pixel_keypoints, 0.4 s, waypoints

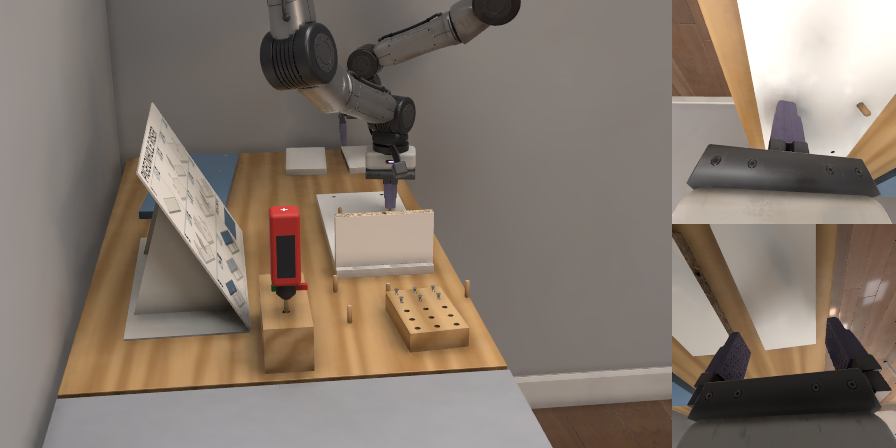R 70 -201 2287, 1 93 36, 99 -5 10, 94. L 107 -48 1946, 1 93 36, -100 -1 7, 0. Base. Camera 1477, -1 -93 -36

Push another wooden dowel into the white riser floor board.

R525295504504374504552368503 L553370499547457499560457499 B500500500
